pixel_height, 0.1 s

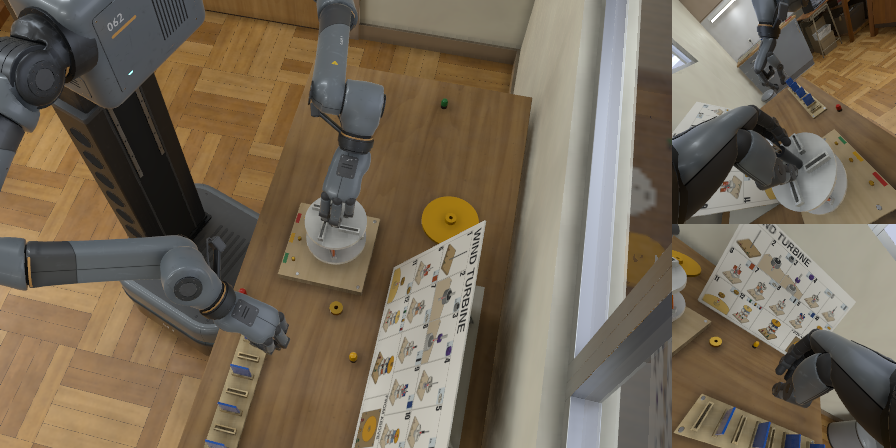R -150 1181 447, 3 100 -1, 93 -3 -36, 11, tips 17 33 124, 25 61 124, 6 61 125, -13 40 66. L -26 1160 696, -5 100 -6, 27 7 96, 28, tips 16 -25 124, 26 -69 124, 6 -69 124, -13 -40 65. Base. Camera 1337, -2 87 49, 100 2 0

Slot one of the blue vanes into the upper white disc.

R265332149500478499501t500500500i500501500m500500500r500500500 L343202195499496500501t500499500i500499500m500500500r500500501 B500500500
